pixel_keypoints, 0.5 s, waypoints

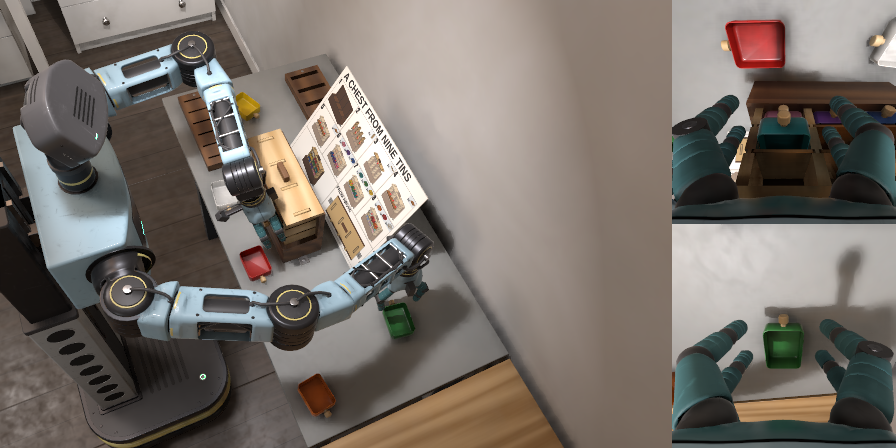R 141 165 1410, -6 56 83, 95 -22 22, 71, tips 19 -44 131, 19 43 131, -19 43 131, -19 -43 131. L -163 -3 1414, 11 42 90, -42 -80 43, 89, tips 19 53 131, 19 -52 131, -19 -52 131, -19 52 131. Base. Camera 1352, 8 -51 -86

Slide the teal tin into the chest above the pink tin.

R567566500540612499578597500t500500500i500500500m500500500r500500500 L406468496414479494428526499t500489500i500511500m500510500r500489500 B500500500
